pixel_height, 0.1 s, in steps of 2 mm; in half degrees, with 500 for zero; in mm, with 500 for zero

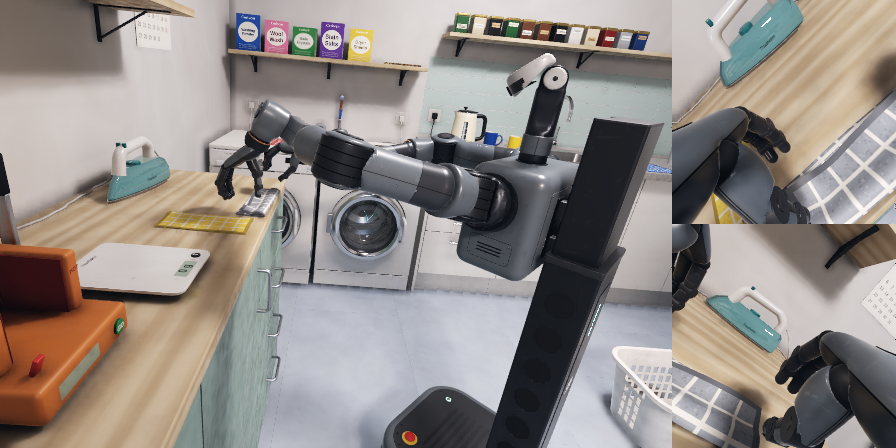R -166 311 1207, -52 85 7, -85 -52 10, 38, tips 16 20 124, 26 75 125, 6 74 125, -15 75 121. L -222 326 1018, 14 99 -3, 98 -14 -15, 61, tips 17 -8 124, 27 -86 125, 6 -85 125, -16 -85 121. Camera 1282, 3 36 93, 100 -9 0

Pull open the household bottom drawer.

R289171485500503507501t500500500i500500500m500501500r500500500 L244189481502510503526t500514500i501489500m500486500r499487500
